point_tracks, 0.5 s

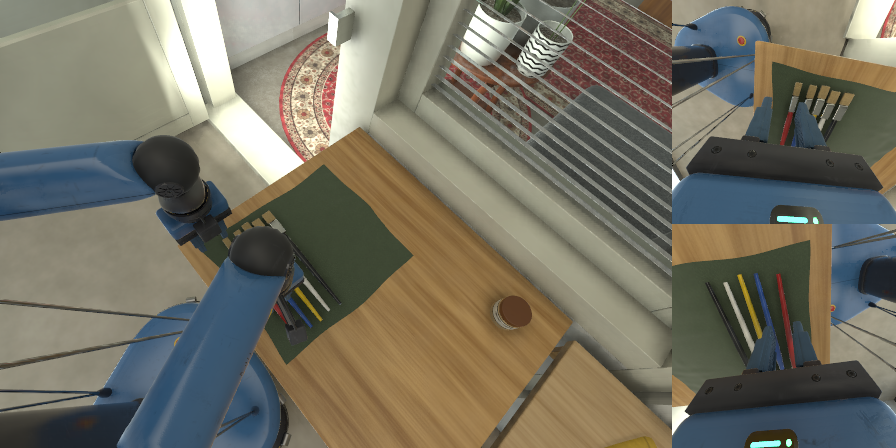R -109 135 612, -9 43 90, -76 56 -34, 26. L -231 23 624, -10 43 90, 76 -56 34, 34. Base. Camera 679, 9 -43 -90
0: (268.6, 279.5, 0.504)
1: (284.7, 289.9, 0.620)
2: (263.6, 306.3, 0.604)
10: (190.3, 204.7, 0.516)
11: (221.9, 227.5, 0.633)
12: (196.0, 244.2, 0.614)
base: (0.000, 0.000, 0.000)

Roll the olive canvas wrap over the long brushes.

0: (256.8, 309.2, 0.503)
1: (275.0, 314.1, 0.619)
2: (253.6, 331.2, 0.603)
10: (200.7, 228.6, 0.536)
11: (228.7, 247.6, 0.653)
12: (205.5, 263.0, 0.635)
